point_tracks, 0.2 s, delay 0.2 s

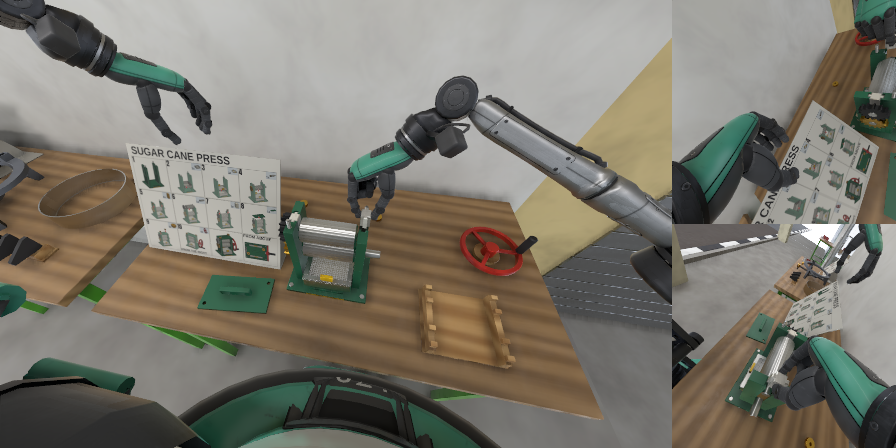R 57 -22 433, -3 78 62, -98 -14 13, 7, tips 16 30 124, 16 59 126, 6 45 63, -10 43 56, -22 41 51. L -290 -183 444, 2 64 77, -72 54 -44, 42, tips 15 -19 125, 21 -76 125, 4 -75 125, -12 -76 122, -27 -78 109. Base. Head 10 48. Camera 574, -1 -64 -77
0: (372.4, 150.2, 0.358)
1: (371.4, 212.3, 0.431)
2: (357.4, 210.5, 0.435)
3: (0.016, 0.030, 0.124)
4: (0.016, 0.059, 0.126)
5: (0.006, 0.045, 0.063)
6: (-0.010, 0.043, 0.056)
7: (-0.022, 0.041, 0.051)
10: (149.3, 57.8, 0.352)
11: (172.6, 136.6, 0.431)
12: (203.9, 125.4, 0.458)
13: (0.015, -0.019, 0.125)
14: (0.021, -0.076, 0.125)
15: (0.004, -0.075, 0.125)
16: (-0.012, -0.076, 0.122)
17: (-0.027, -0.078, 0.109)
base: (0.000, 0.000, 0.000)
head: (0.174, 0.839)

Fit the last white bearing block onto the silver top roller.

0: (372.7, 154.4, 0.363)
1: (369.0, 214.4, 0.438)
2: (358.8, 213.2, 0.440)
3: (0.016, 0.044, 0.120)
4: (0.018, 0.046, 0.121)
6: (-0.010, 0.043, 0.055)
7: (-0.021, 0.041, 0.051)
10: (149.3, 57.8, 0.352)
11: (172.5, 136.7, 0.431)
12: (204.0, 125.3, 0.458)
13: (0.016, -0.018, 0.125)
